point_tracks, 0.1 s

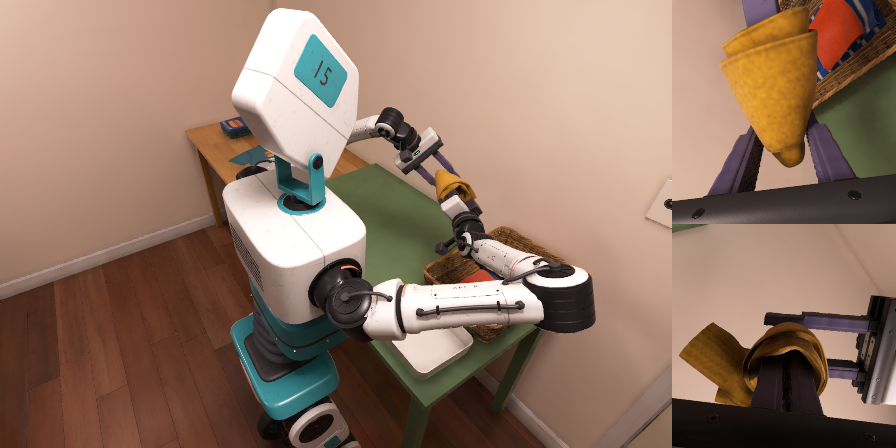R 314 -106 1051, 0 -60 80, -68 -58 -45, 4. L 324 -120 1082, 72 55 42, -69 57 45, 43. Base. Camera 944, -2 -79 -61
0: (458.7, 209.7, 0.955)
1: (449.6, 187.6, 1.056)
2: (444.9, 182.2, 1.045)
10: (421.6, 155.3, 1.031)
11: (438.7, 188.1, 1.096)
12: (456.8, 174.5, 1.068)
base: (0.000, 0.000, 0.000)

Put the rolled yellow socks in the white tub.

0: (458.7, 209.6, 0.955)
1: (449.3, 187.0, 1.055)
2: (445.3, 182.5, 1.046)
10: (421.5, 155.3, 1.031)
11: (440.1, 187.0, 1.094)
12: (455.3, 175.6, 1.070)
